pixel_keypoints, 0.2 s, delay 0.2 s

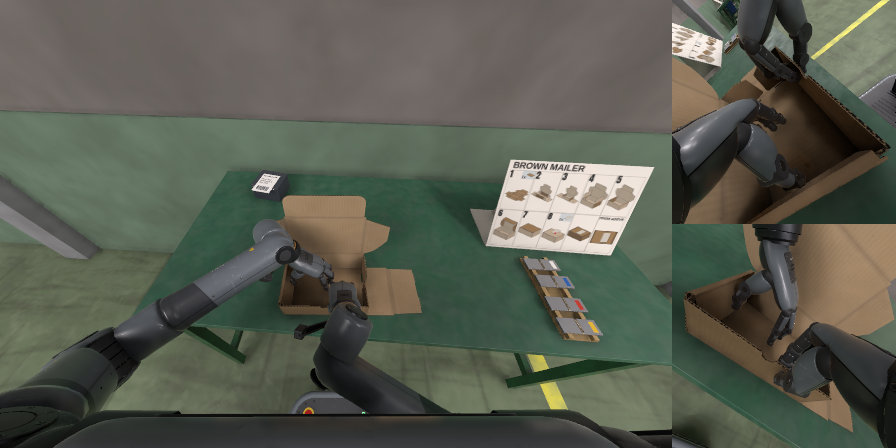R 4 226 607, 0 64 77, 2 -77 64, 0, tips 17 37 123, 24 50 124, 6 52 124, -13 52 121. L -81 180 686, -13 65 75, -99 -11 -8, 84, tips 18 -2 124, 29 -103 125, 6 -102 125, -18 -102 121. Base. Head 0 49. Camera 667, 0 -66 -75

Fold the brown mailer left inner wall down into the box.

R501596508501629506502618506t505526489i498479488m500497498r500497499 L477555498461585499489587496t499493501i499506502m500504500r500507500 B500500500 E499500
